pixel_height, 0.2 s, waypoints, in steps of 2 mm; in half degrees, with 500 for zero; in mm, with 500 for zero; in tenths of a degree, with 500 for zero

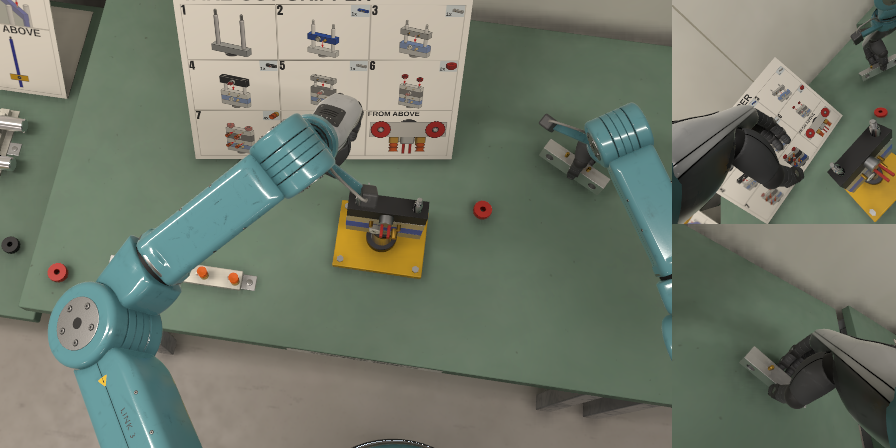R 396 1097 466, -16 97 -20, 61 26 75, 17, tips 15 30 124, 21 61 125, 4 62 125. L 16 908 406, 4 100 -1, -30 0 -95, 40, tips 15 -19 124, 21 -75 126, 4 -75 125. Base. Camera 1960, 1 95 32, 100 -1 0

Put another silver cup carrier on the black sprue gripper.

R577165432501500500486t502524491i499484494m500492497 L340150526501500500501t500500500i500500500 B500501500
